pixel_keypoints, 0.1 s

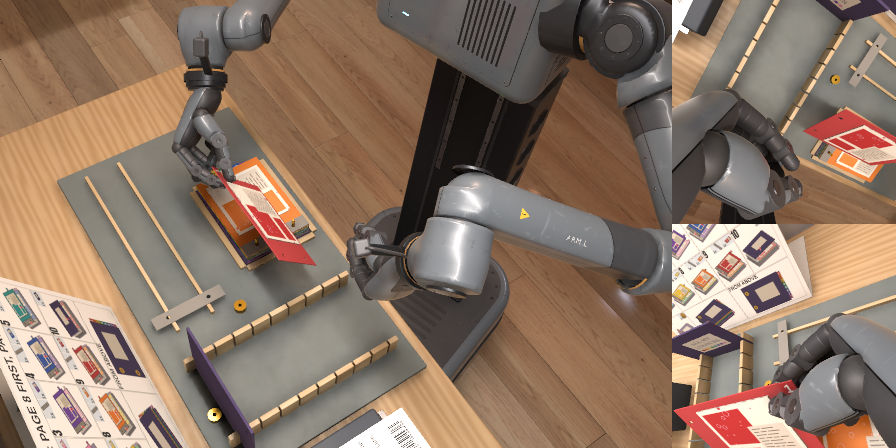R -167 -71 1141, 59 81 -1, -79 59 17, 0, tips 17 42 123, 24 54 124, 6 53 124, -14 42 57. L 32 20 995, -32 -55 77, 11 -83 -54, 5, tips 17 -36 124, 24 -58 124, 6 -58 124, -14 -58 121. Camera 1091, 6 -56 -83

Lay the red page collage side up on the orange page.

R332324515386409516376421518t505531483i499485493m500484491r500499500 L558607500t501499500i500501500m500500500r500500500
